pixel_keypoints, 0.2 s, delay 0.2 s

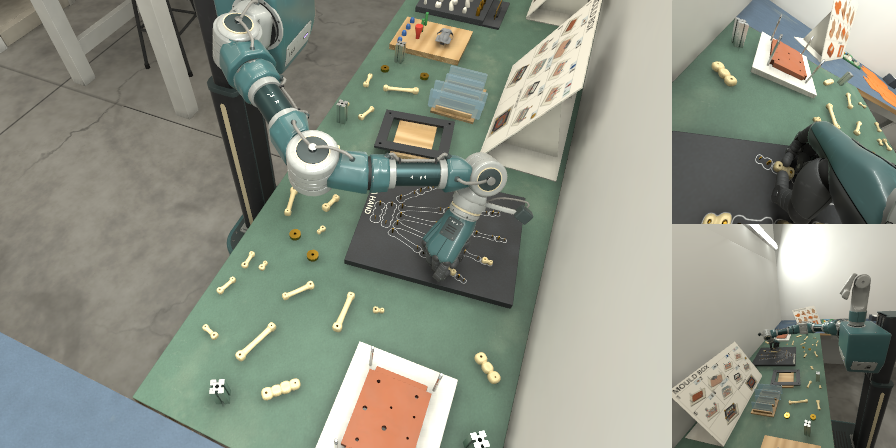R 232 100 997, 9 65 76, -69 59 -42, 0, tips 18 34 107, 19 55 108, 6 44 66, -10 42 59, -21 41 53. Base. Camera 877, -1 -60 -80

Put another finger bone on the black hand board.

R615517500613565501606577499t500497500i500503500m500500500r500500500l500500500
